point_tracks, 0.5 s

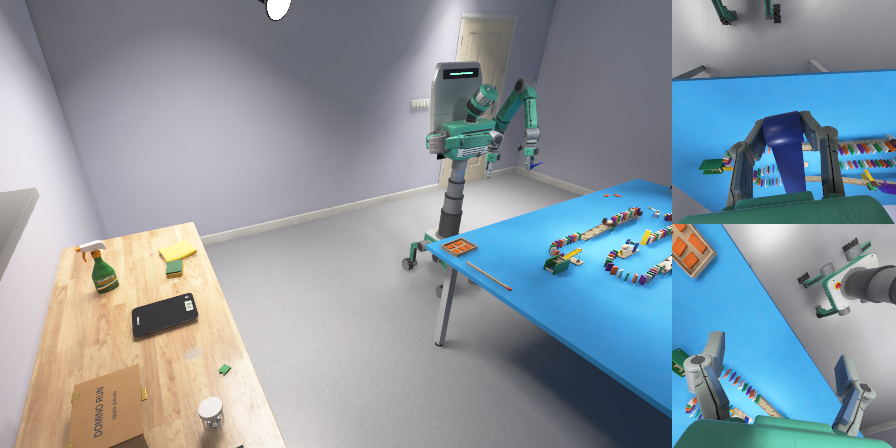R 924 -307 2216, 0 88 47, 29 -45 85, 116. L 1279 -373 2409, 11 94 34, 78 -29 55, 37. Base. Camera 1103, 0 -89 -46
0: (491.0, 153.3, 2.160)
1: (487.7, 176.3, 2.159)
2: (486.4, 169.0, 2.274)
10: (529.9, 148.2, 2.369)
11: (530.8, 165.6, 2.425)
12: (526.5, 167.4, 2.393)
base: (0.000, 0.000, 0.000)

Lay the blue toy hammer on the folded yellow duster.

0: (491.0, 153.5, 2.160)
1: (487.7, 176.5, 2.158)
2: (486.4, 169.1, 2.273)
10: (530.0, 148.2, 2.368)
11: (530.4, 165.8, 2.421)
12: (527.0, 167.2, 2.396)
base: (-0.055, -0.140, 0.001)
